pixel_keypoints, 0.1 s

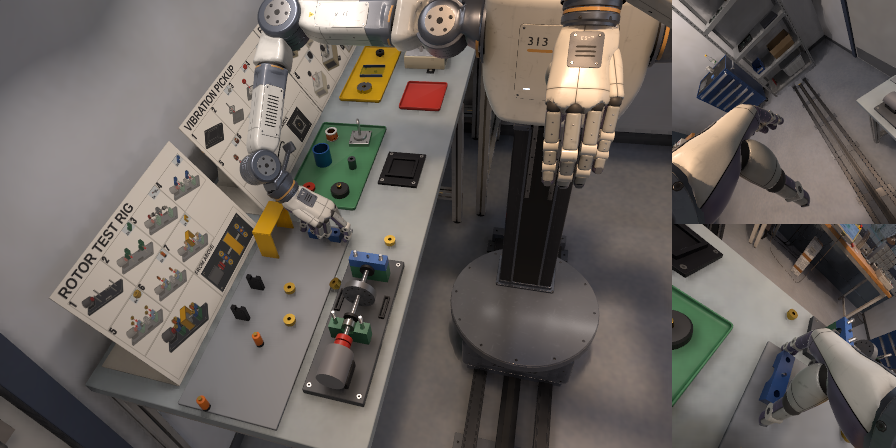R -26 16 1259, 16 67 72, 93 15 -34, 92, tips 15 -8 124, 23 97 127, 6 101 125, -10 40 66, -21 39 59. L 271 -98 667, 16 67 73, 30 -73 61, 96, tips 15 12 123, 21 -106 124, 4 -106 125, -13 -107 122, -28 -104 102. Base. Camera 948, -16 -67 -73

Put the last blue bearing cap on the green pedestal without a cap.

R478454500467504499509515501t500505500i501502498m500495500r500500500l499500500 L734249500 B500500500
